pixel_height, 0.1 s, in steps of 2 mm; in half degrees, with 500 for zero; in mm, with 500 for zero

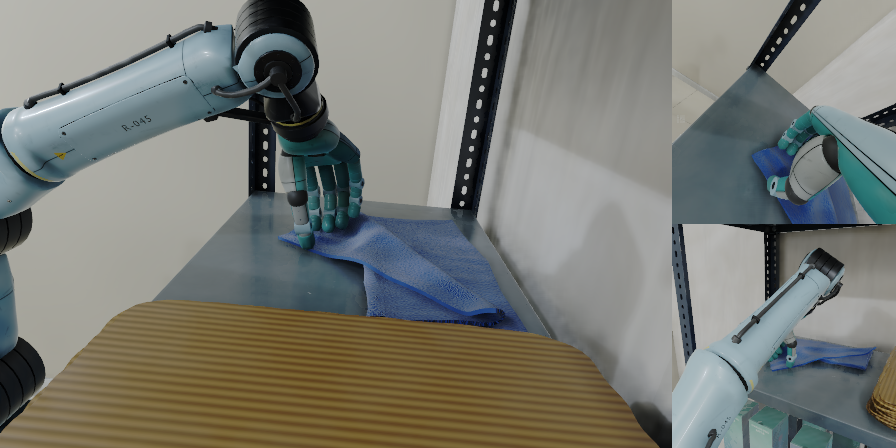R -16 223 586, 14 99 -2, 22 -1 98, 45, tips 18 24 148, 25 87 149, 5 87 149, -15 87 145, -33 90 130. Camera 1542, 2 34 94, 100 -7 0

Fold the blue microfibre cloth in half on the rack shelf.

R315229658499500500492t500503500i500496500m500495500r500495500l500495500
